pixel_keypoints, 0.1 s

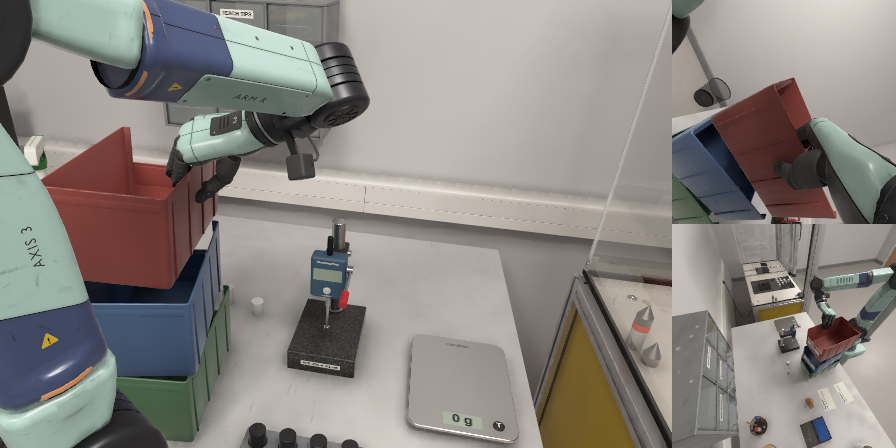R -186 -41 662, -37 59 71, -92 -16 -35, 0, tips 17 43 123, 22 56 124, 5 53 124, -12 51 121, -26 52 109. Camera 632, 4 -89 -46

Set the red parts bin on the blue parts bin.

R379363505369462504355457504t501538477i497480490m500489494r501492495l500499500
